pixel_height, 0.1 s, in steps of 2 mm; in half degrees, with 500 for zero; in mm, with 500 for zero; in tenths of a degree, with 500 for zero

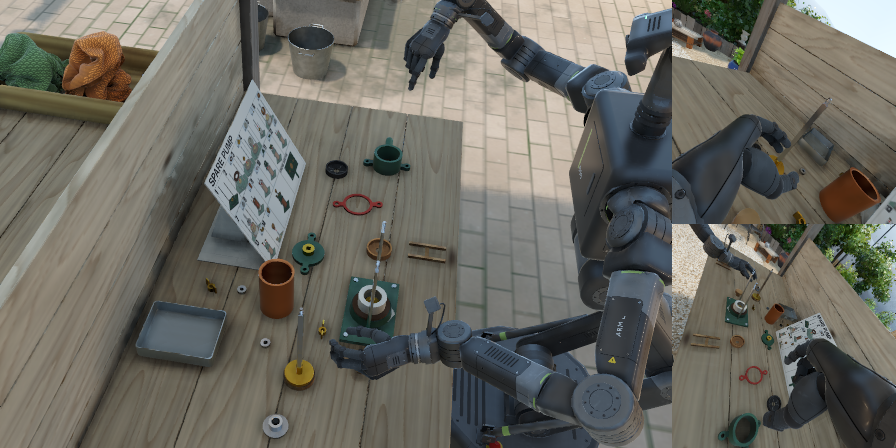R 268 898 1409, -6 100 -7, -65 -9 -75, 53, tips 15 0 124, 15 93 125, 6 43 74, -10 40 66, -21 39 60. L 80 1102 765, -73 36 58, 64 5 77, 36, tips 15 -21 124, 23 -72 125, 6 -73 125, -10 -40 66, -22 -39 59. Base. Camera 2000, 4 71 70, 100 -6 0

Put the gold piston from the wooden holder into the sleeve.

R421079551500500500501t500500500i500500500m500500500r500500500l500500500 L341345444505481503501t500500500i500500500m500500500r500500501l500500500 B500500500
